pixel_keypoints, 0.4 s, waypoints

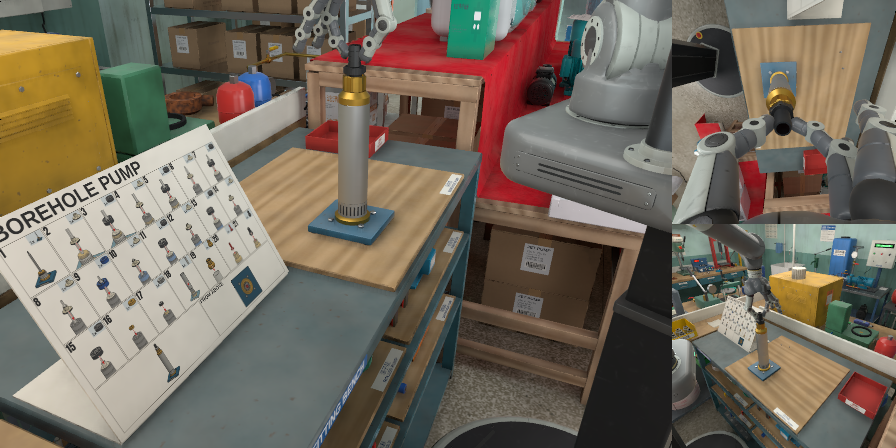R 33 -318 977, -4 87 49, -87 -27 41, 19, tips 0 -24 176, 30 99 175, 0 18 177, -30 95 176. Base. Camera 546, 0 -88 -47

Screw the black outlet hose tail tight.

R518135496519238497515234501t500512496i500496501m500484494r500499500 B500500500
